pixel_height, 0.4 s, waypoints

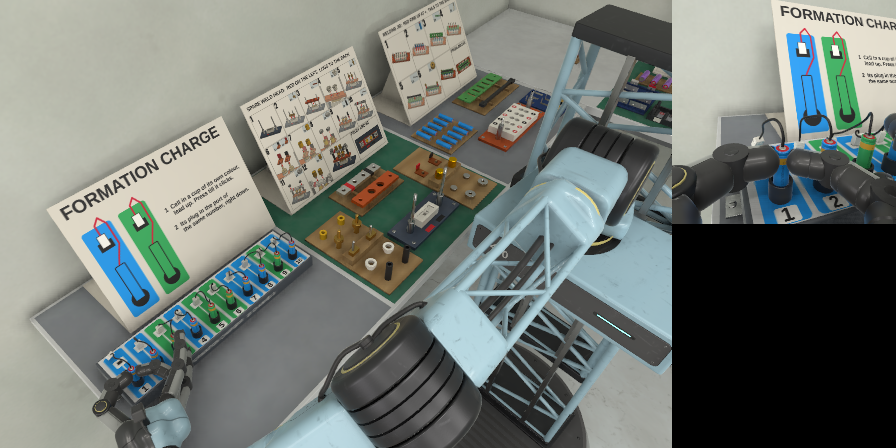R -361 838 467, -51 0 86, 86 0 51, 5, tips 0 -16 159, 30 94 176, 0 12 160, -30 95 177. Base. Camera 915, 0 70 71, 100 -1 0

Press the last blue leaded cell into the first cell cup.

R133370076500499500504t500498500i500500500m500501500r500500500 B500500500
